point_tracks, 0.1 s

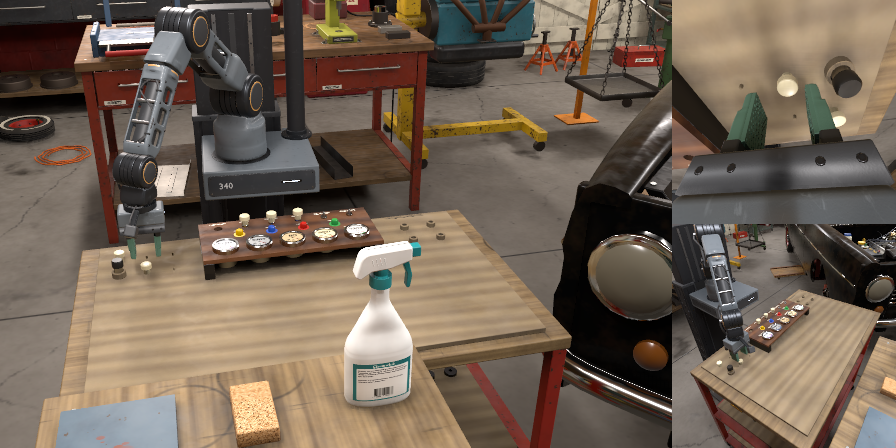R -421 56 1606, 0 90 44, -97 10 -20, 42. Base. Camera 845, 0 -89 -45
0: (138.3, 199.0, 1.553)
1: (159.2, 246.9, 1.612)
2: (130.2, 249.9, 1.600)
base: (0.000, 0.000, 0.000)

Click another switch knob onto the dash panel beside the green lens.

0: (137.7, 204.9, 1.559)
1: (158.5, 252.4, 1.618)
2: (129.7, 255.4, 1.606)
